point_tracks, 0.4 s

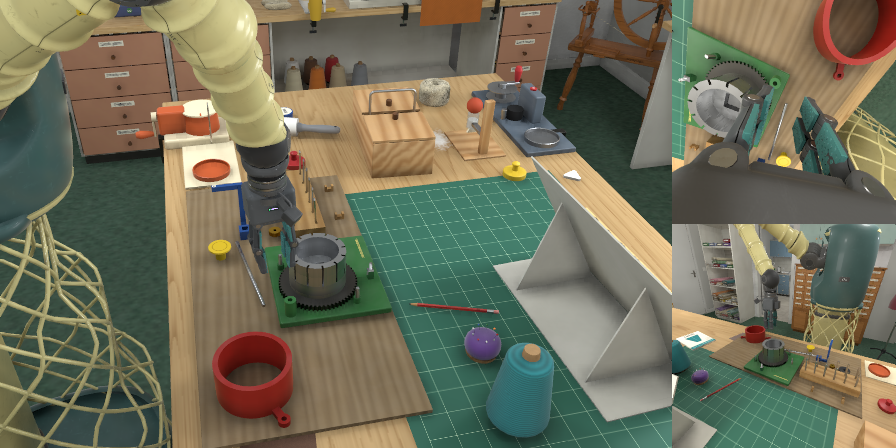R -110 54 1204, 2 80 60, -94 21 -26, 37. Base. Camera 919, 0 -81 -58
0: (268.0, 197.4, 1.133)
1: (288.7, 249.6, 1.212)
2: (257.4, 256.9, 1.197)
base: (0.000, 0.000, 0.000)

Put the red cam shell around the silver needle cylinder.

0: (248.8, 221.6, 1.079)
1: (270.7, 273.9, 1.160)
2: (238.9, 284.2, 1.140)
